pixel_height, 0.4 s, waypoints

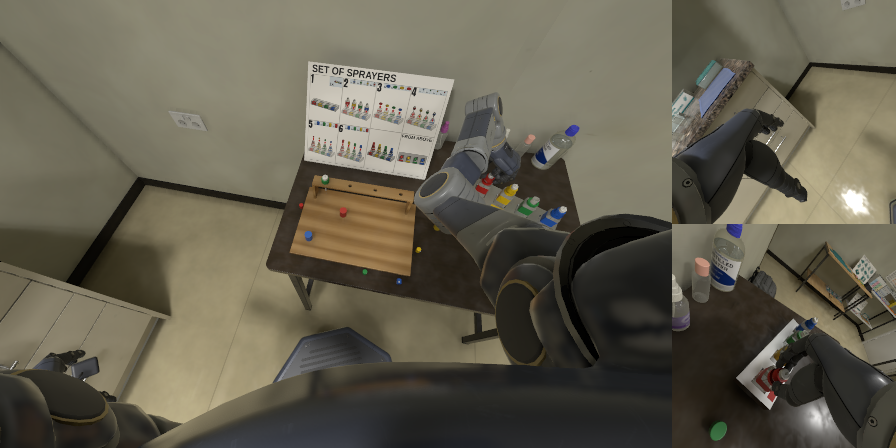R 454 639 501, 1 100 0, 93 0 -37, 19, tips 15 30 124, 24 64 125, 6 64 125, -10 41 57, -22 41 51. L -452 578 -14, 0 100 0, 79 0 -61, 96, tips 15 12 123, 21 -106 124, 4 -106 125, -13 -107 122, -28 -104 102. Base. Camera 743, 0 88 47, 100 0 0

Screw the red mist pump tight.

R490176104500432501513t500494500i500506500m500506500r500500504l501497504 L091377164 B500500500
